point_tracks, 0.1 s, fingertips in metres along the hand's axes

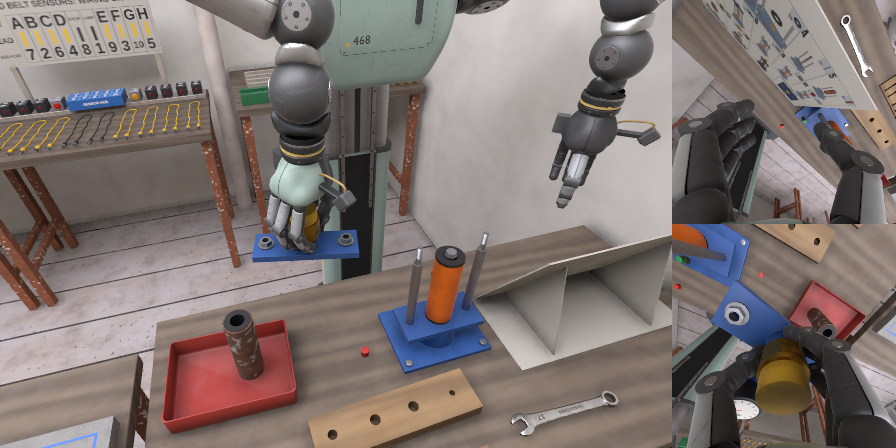R -49 16 616, -3 75 66, -68 47 -56, 37, tips 0 -30 145, 23 9 147, 0 25 146, -23 16 146. L 427 -70 717, 3 78 63, -49 56 -67, 69, tips 0 44 145, 23 -42 146, 0 -42 147, -23 -42 147. Base. Camera 734, -3 -78 -62
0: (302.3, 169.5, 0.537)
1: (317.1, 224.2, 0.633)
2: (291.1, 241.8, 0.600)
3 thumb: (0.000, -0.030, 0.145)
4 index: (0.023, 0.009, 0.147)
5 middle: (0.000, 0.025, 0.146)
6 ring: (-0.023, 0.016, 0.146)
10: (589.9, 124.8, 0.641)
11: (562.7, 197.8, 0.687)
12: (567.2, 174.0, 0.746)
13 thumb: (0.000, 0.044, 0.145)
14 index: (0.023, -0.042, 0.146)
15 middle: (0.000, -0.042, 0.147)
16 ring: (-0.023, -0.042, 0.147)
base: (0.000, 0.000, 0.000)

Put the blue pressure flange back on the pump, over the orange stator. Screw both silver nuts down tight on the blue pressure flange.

0: (329.5, 161.4, 0.542)
1: (336.4, 218.3, 0.635)
2: (319.0, 231.5, 0.610)
3 thumb: (0.000, -0.009, 0.138)
4 index: (0.023, 0.001, 0.144)
5 middle: (0.000, 0.011, 0.142)
6 ring: (-0.023, 0.004, 0.141)
10: (590.3, 124.6, 0.642)
11: (563.1, 197.5, 0.688)
12: (567.4, 173.9, 0.747)
